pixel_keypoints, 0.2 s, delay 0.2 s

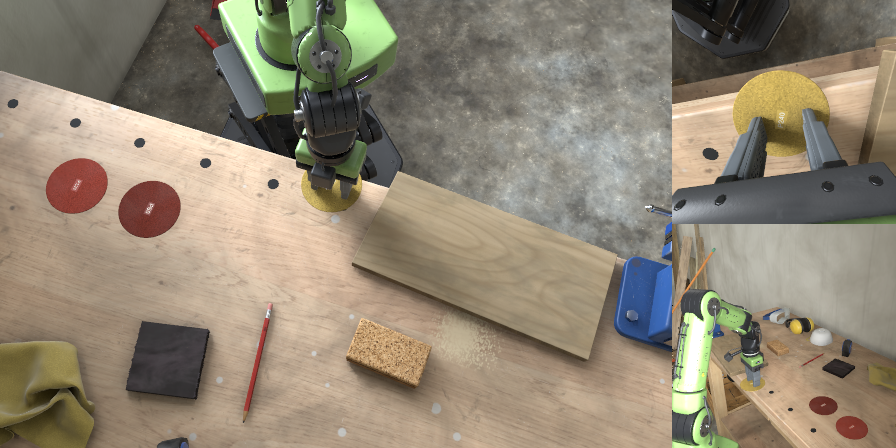R -7 -64 1003, 0 37 93, 95 30 -12, 40. Camera 923, 0 -37 -93

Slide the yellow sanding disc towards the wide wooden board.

R497382505482428505514443505
